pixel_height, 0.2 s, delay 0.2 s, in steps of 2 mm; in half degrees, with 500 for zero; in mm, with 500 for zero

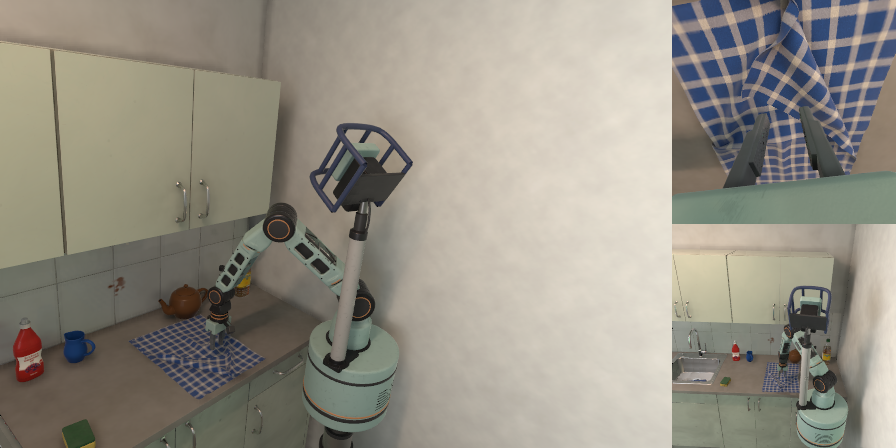R -319 1001 1353, -2 100 -2, -50 -3 -87, 33. Camera 1982, 4 31 95, 99 -14 0

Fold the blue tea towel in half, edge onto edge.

R222347487486532515500
